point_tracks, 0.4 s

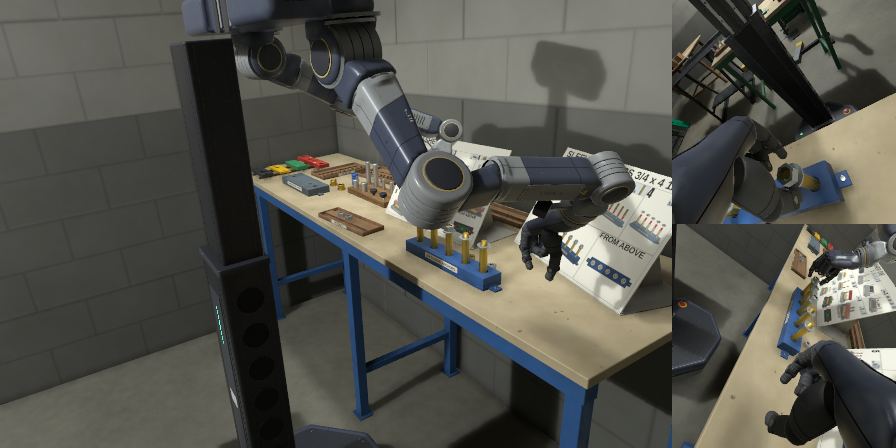R 401 88 949, 9 93 35, -36 -30 88, 23, tips 16 20 124, 15 73 125, 7 43 74, -10 41 66, -21 39 60. L 235 -32 1367, 8 93 35, 78 -28 56, 25, tips 15 -19 124, 15 -75 125, 6 -44 71, -10 -41 62, -22 -40 56. Base. Camera 595, -8 -93 -35
0: (542.2, 210.2, 0.907)
1: (546.3, 271.8, 0.930)
2: (530.3, 263.4, 0.969)
3: (0.016, 0.020, 0.124)
4: (0.015, 0.073, 0.125)
5: (0.007, 0.043, 0.074)
6: (-0.010, 0.041, 0.066)
7: (-0.021, 0.039, 0.060)
10: (416.8, 170.7, 1.324)
11: (423.1, 209.6, 1.379)
12: (412.2, 213.9, 1.354)
13: (0.015, -0.019, 0.124)
14: (0.015, -0.075, 0.125)
15: (0.006, -0.044, 0.071)
16: (-0.010, -0.041, 0.062)
17: (-0.022, -0.040, 0.056)
base: (0.000, 0.000, 0.000)

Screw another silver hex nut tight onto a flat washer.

0: (542.0, 210.1, 0.908)
1: (546.2, 271.7, 0.931)
2: (530.3, 263.3, 0.969)
10: (417.3, 170.6, 1.324)
11: (420.3, 209.0, 1.385)
12: (415.6, 214.3, 1.348)
14: (0.015, -0.074, 0.125)
15: (0.007, -0.044, 0.074)
16: (-0.010, -0.041, 0.064)
17: (-0.022, -0.040, 0.058)
